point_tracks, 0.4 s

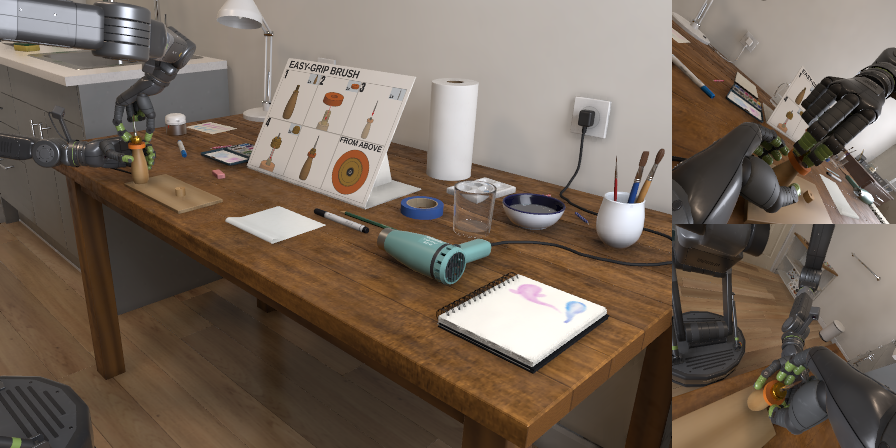R -458 -204 1457, 0 94 35, -99 -5 15, 34, tips 15 22 124, 24 71 125, 6 72 125, -10 40 66, -21 39 60. L -460 -161 1477, 80 31 -51, -59 35 -72, 42, tips 15 -18 124, 21 -75 125, 4 -76 125, -12 -76 121, -28 -78 109. Base. Camera 476, 0 -93 -37
0: (130.2, 81.6, 1.415)
1: (147.4, 134.8, 1.453)
2: (125.2, 134.1, 1.461)
3: (0.015, 0.022, 0.124)
4: (0.024, 0.071, 0.125)
5: (0.006, 0.072, 0.125)
6: (-0.010, 0.040, 0.066)
7: (-0.021, 0.039, 0.060)
10: (106.5, 141.9, 1.538)
11: (127.1, 157.9, 1.454)
12: (149.0, 150.7, 1.499)
13: (0.015, -0.018, 0.124)
14: (0.021, -0.075, 0.125)
15: (0.004, -0.076, 0.125)
16: (-0.012, -0.076, 0.121)
17: (-0.028, -0.078, 0.109)
base: (0.000, 0.000, 0.000)

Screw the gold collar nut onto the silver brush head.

0: (130.2, 81.7, 1.415)
1: (147.5, 134.9, 1.453)
2: (125.2, 134.2, 1.461)
4: (0.023, 0.071, 0.125)
7: (-0.021, 0.039, 0.059)
10: (105.8, 141.8, 1.537)
11: (126.4, 157.7, 1.453)
12: (148.3, 150.5, 1.498)
13: (0.015, -0.018, 0.125)
